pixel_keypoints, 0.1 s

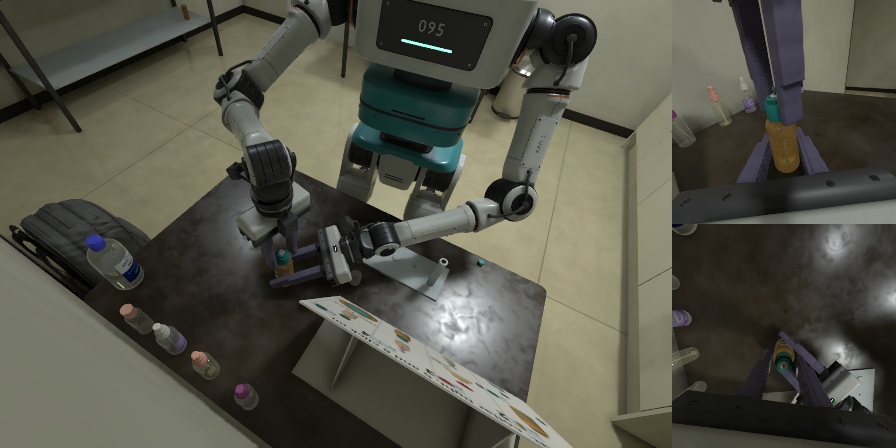R -115 67 682, -5 61 79, 70 -54 47, 43. L -139 114 734, -95 31 8, -21 -78 59, 40. Base. Camera 695, 6 -61 -79

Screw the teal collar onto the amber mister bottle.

R440494500 L488549500438549509441596490 B500500500
